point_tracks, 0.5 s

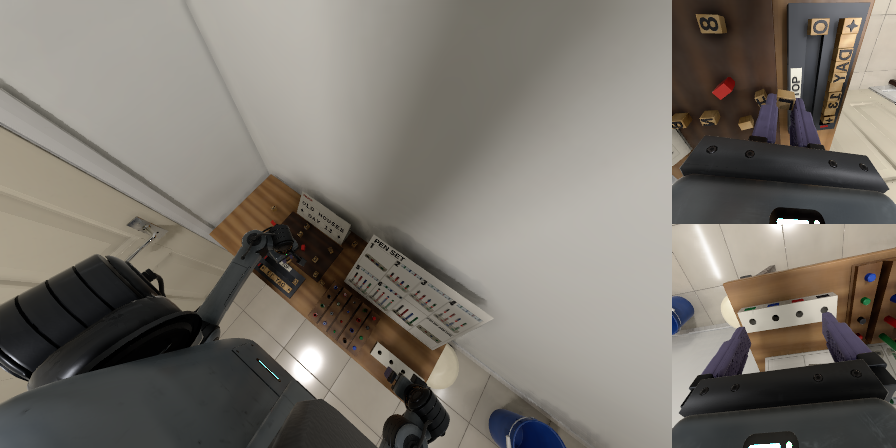R 207 498 699, 0 36 93, -80 -56 22, 94. L -199 136 907, -10 44 89, -75 55 -36, 21. Base. Head 37 69. Camera 970, 0 -36 -93
0: (414.0, 396.7, 0.587)
1: (417.4, 396.1, 0.686)
2: (385.9, 369.9, 0.711)
10: (282.6, 246.2, 0.800)
11: (281.5, 259.6, 0.900)
12: (289.9, 253.5, 0.914)
base: (0.000, 0.000, 0.000)
head: (0.646, 1.201)

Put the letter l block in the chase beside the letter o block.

0: (413.9, 396.6, 0.587)
1: (417.3, 396.0, 0.686)
2: (385.7, 369.8, 0.711)
10: (285.3, 265.8, 0.806)
11: (285.2, 278.1, 0.904)
12: (290.6, 272.0, 0.918)
head: (0.645, 1.201)
